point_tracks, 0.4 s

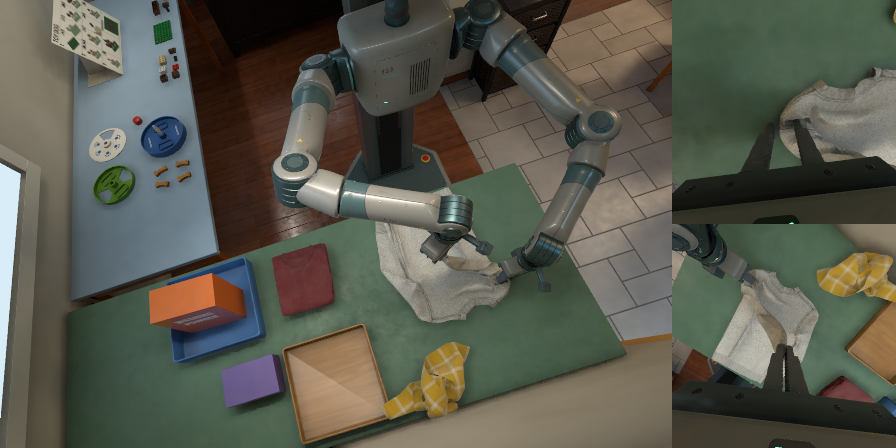R 277 80 981, 16 37 91, -72 68 -15, 5. L 545 169 1181, 5 41 91, -96 29 -7, 36. Base. Camera 1244, -16 -37 -91
0: (444.6, 237.8, 0.872)
1: (442.7, 249.8, 0.983)
2: (436.5, 256.2, 0.980)
10: (521.1, 264.7, 1.071)
11: (497.8, 278.7, 1.179)
12: (513.9, 273.5, 1.183)
base: (0.000, 0.000, 0.000)

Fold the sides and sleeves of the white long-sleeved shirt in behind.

0: (444.6, 237.7, 0.872)
1: (442.9, 249.6, 0.983)
2: (436.3, 256.4, 0.979)
10: (520.3, 265.4, 1.074)
11: (498.6, 278.8, 1.182)
12: (511.8, 274.6, 1.185)
